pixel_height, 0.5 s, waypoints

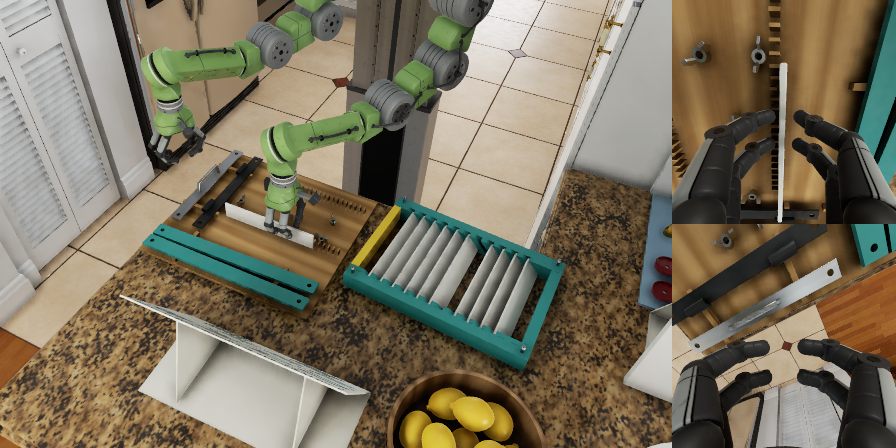R -366 940 1133, 0 100 0, -78 0 -62, 27, tips 18 -21 130, 18 22 131, -18 22 131, -18 -21 131. L -90 999 950, 0 100 0, -43 0 -90, 20, tips 19 18 147, 18 -18 146, -18 -18 147, -18 18 147. Base. Camera 1053, 2 72 69, 100 -3 0

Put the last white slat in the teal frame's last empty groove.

R180155113500500500499t500500500i500500500m500500500r500500500 L285226052501501500491t500495500i500505500m500505500r500495500 B499500500
